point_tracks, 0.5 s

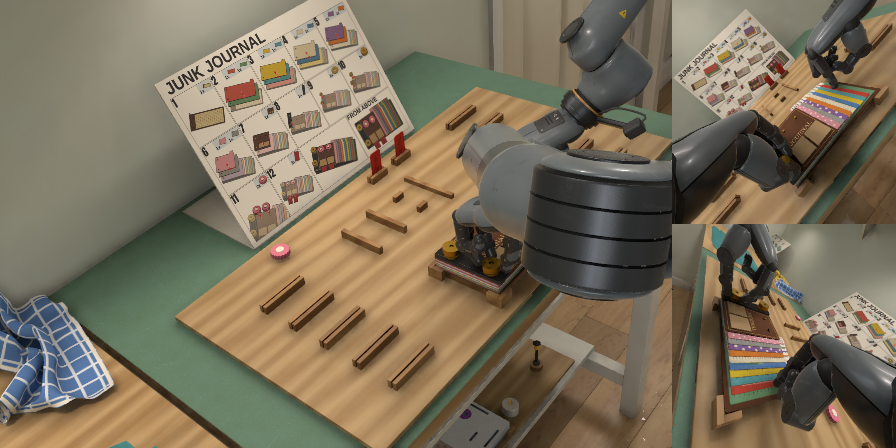R 298 -47 1199, -2 80 60, -99 5 -10, 0, tips 23 42 81, 24 50 125, 6 43 75, -13 40 67. L 215 47 1058, 14 78 61, 53 46 -71, 16, tips 24 -31 124, 25 -61 124, 6 -66 125, -13 -41 63. Base. Camera 1581, -14 -78 -61
0: (541.9, 125.0, 1.127)
1: (534.3, 192.6, 1.200)
2: (521.8, 193.2, 1.198)
3: (0.023, 0.042, 0.081)
4: (0.024, 0.050, 0.125)
5: (0.006, 0.043, 0.075)
6: (-0.013, 0.040, 0.067)
10: (491.2, 186.6, 0.985)
11: (501.8, 264.4, 1.045)
12: (484.1, 251.5, 1.071)
13: (0.024, -0.031, 0.124)
14: (0.025, -0.061, 0.124)
15: (0.006, -0.066, 0.125)
16: (-0.013, -0.041, 0.063)
base: (0.000, 0.000, 0.000)

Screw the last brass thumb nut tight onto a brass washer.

0: (541.5, 125.6, 1.127)
1: (534.0, 193.0, 1.201)
2: (521.5, 193.6, 1.199)
3: (0.024, 0.044, 0.080)
4: (0.024, 0.050, 0.124)
6: (-0.013, 0.040, 0.068)
10: (489.6, 187.7, 0.985)
11: (506.5, 270.0, 1.036)
12: (476.9, 248.3, 1.079)
13: (0.017, -0.019, 0.124)
14: (0.026, -0.074, 0.124)
15: (0.006, -0.075, 0.125)
16: (-0.013, -0.040, 0.067)
